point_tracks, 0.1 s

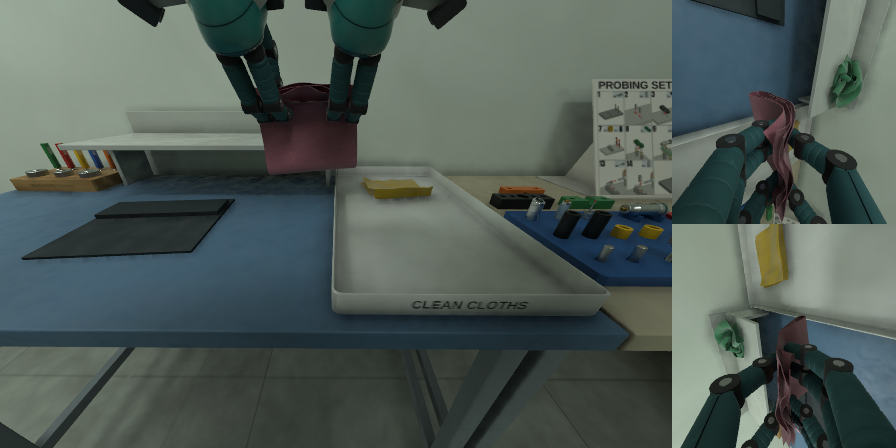R 7 -154 288, -13 28 95, 3 96 -28, 0, tips 0 -10 147, 12 8 148, -12 7 148. L -76 -153 286, 8 28 96, -2 -96 28, 0, tips 0 9 147, 12 -7 148, -12 -8 148. Base. Head 0 28. Camera 1063, 0 -88 -48
0: (363.7, -18.8, 0.174)
1: (340.2, 97.1, 0.291)
2: (340.7, 109.7, 0.285)
3: (0.000, -0.010, 0.147)
4: (0.012, 0.008, 0.148)
5: (-0.012, 0.007, 0.148)
10: (222.3, -21.0, 0.171)
11: (275.9, 97.1, 0.289)
12: (275.1, 109.7, 0.283)
13: (0.000, 0.009, 0.147)
14: (0.012, -0.007, 0.148)
15: (-0.012, -0.008, 0.148)
base: (0.000, 0.000, 0.000)
head: (0.000, 0.497)

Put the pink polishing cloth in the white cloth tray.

0: (364.6, -18.7, 0.174)
1: (340.7, 97.1, 0.291)
2: (341.3, 109.7, 0.285)
3: (0.000, 0.006, 0.139)
4: (0.012, -0.006, 0.142)
5: (-0.012, -0.008, 0.141)
10: (222.7, -20.9, 0.171)
11: (276.1, 97.0, 0.289)
12: (275.2, 109.8, 0.283)
13: (0.000, -0.009, 0.139)
14: (0.012, 0.007, 0.142)
15: (-0.012, 0.006, 0.142)
base: (0.007, -0.030, 0.001)
